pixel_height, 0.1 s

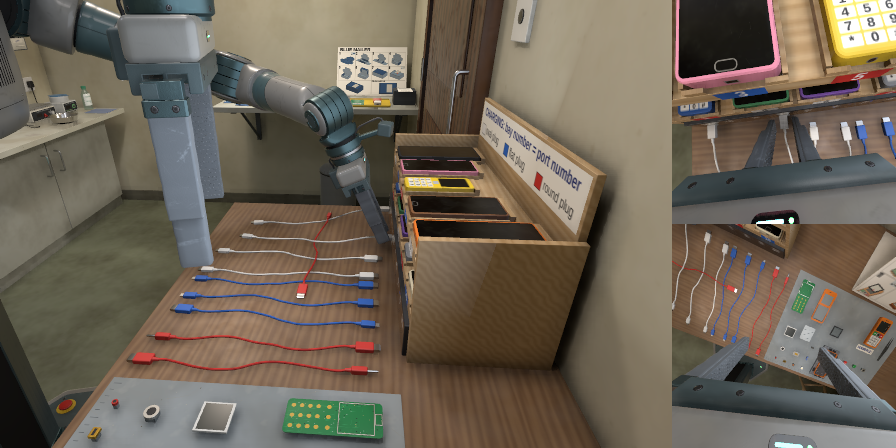R -124 163 345, 0 100 0, 18 0 -98, 128. L 91 382 723, 40 91 -3, -7 0 -100, 30. Camera 416, 0 45 89, 100 0 0

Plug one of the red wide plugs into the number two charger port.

R204213253500500500500 L380228040500500500500
